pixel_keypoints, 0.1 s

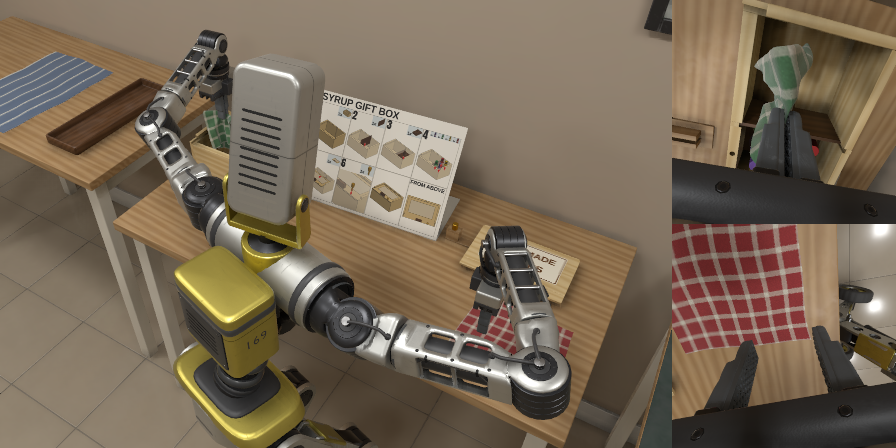R 305 188 1278, 0 74 67, -47 60 -65, 50. L -313 -306 1756, 1 74 68, 51 -58 63, 3. Base. Camera 1150, 0 -74 -67

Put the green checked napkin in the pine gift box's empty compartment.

R659577500 L381286506389341504386345507 B500500500
